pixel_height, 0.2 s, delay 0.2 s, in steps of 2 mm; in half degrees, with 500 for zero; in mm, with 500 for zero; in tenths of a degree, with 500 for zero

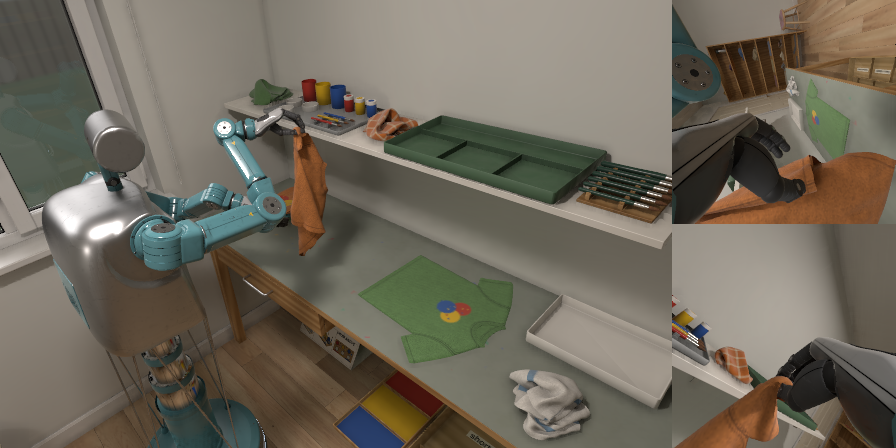R -160 492 1362, 77 62 17, 60 -79 13, 0, tips 13 46 121, 22 57 125, 3 57 124. L -257 773 1312, 70 53 49, -61 7 79, 45, tips 15 -17 124, 21 -77 125, 4 -77 125. Base. Camera 1875, -5 52 85, 100 9 0

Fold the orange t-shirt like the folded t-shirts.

R298131691t508530482i498474487m502488494 L279218550500508500498t500499500i500501500m500502500 B500500500
